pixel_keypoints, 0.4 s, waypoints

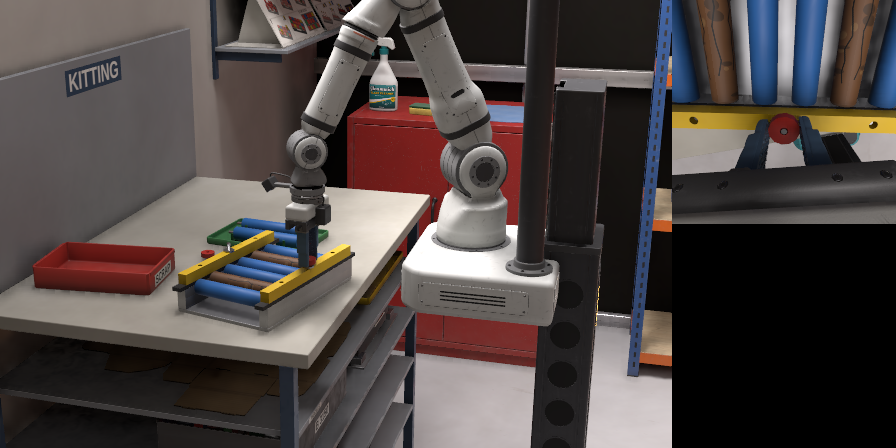R -57 68 2032, 0 95 30, 39 -28 88, 31. Base. Camera 780, 0 -95 -30

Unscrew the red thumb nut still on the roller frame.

R471464500477552503466545497 B500500500
